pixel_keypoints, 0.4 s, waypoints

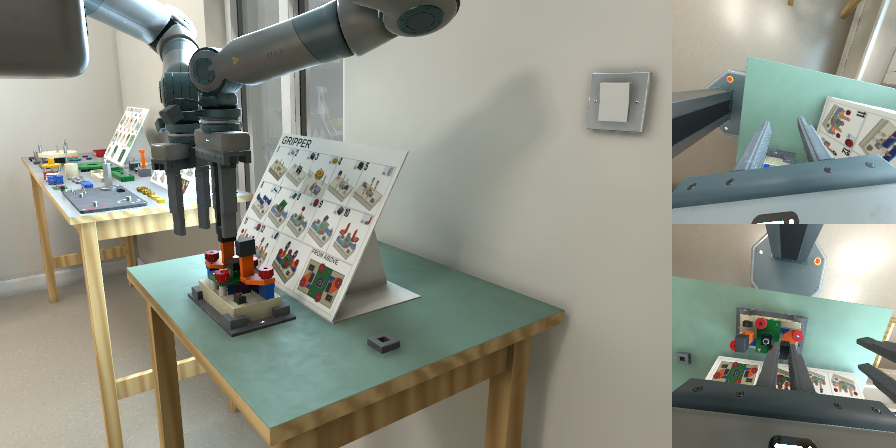R -188 8 896, 0 97 25, -56 -21 80, 16. L -286 3 1042, 0 97 25, 58 -21 79, 50. Base. Camera 367, 0 -97 -25

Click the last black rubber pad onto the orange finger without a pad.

R387410503393517507387511499 L352412500 B500500500
